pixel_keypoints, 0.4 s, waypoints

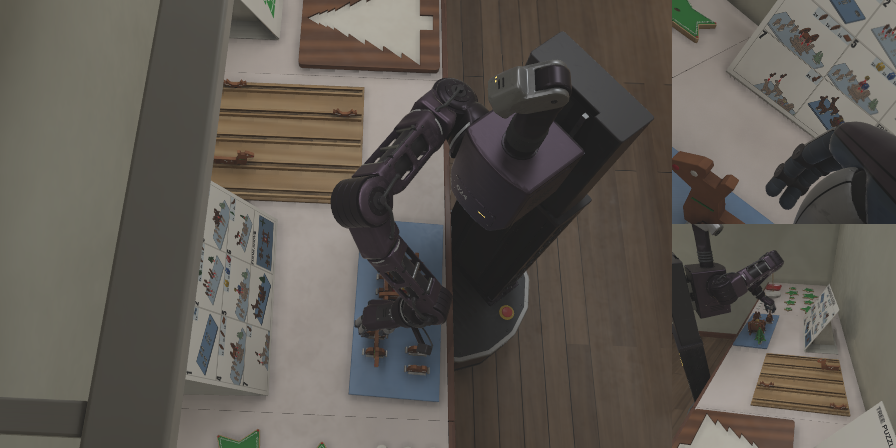R 82 232 1399, -4 43 90, -100 -10 1, 19, tips 12 24 105, 20 56 106, 6 55 105, -8 34 56, -18 33 49. Base. Camera 1485, 0 -37 -93

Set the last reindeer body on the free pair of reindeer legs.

R491538513501564515482575510t500500500i500500500m500501500r500500500l501500501 B500500500
